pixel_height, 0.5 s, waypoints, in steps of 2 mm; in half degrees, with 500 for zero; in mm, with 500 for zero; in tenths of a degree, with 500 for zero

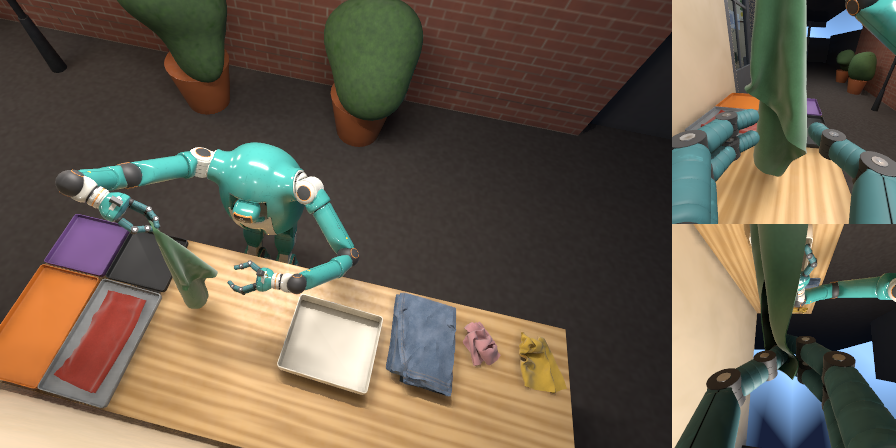R -494 996 525, 80 55 -26, 26 8 96, 0, tips 0 -4 146, 12 2 147, -12 2 147. L -304 1302 490, -98 11 16, 16 0 99, 47, tips 0 32 145, 12 -32 146, -12 -32 146. Base. Camera 2483, 5 87 48, 100 -5 0

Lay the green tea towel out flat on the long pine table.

R152226744t500527483i500477487m500481488 L234274591500500503499t500500500i500500500m500499500 B500500500
